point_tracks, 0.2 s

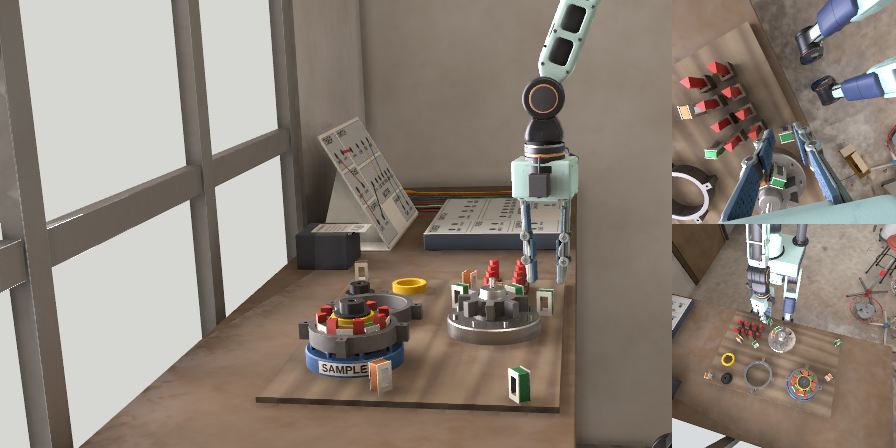R 344 73 1595, 6 98 20, 91 3 -42, 34. Base. Camera 495, -6 -98 -20
0: (544.4, 195.8, 1.571)
1: (529.2, 267.1, 1.607)
2: (562.3, 268.8, 1.584)
base: (0.000, 0.000, 0.000)

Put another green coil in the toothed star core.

0: (544.6, 208.0, 1.575)
1: (529.5, 278.9, 1.611)
2: (562.5, 280.7, 1.588)
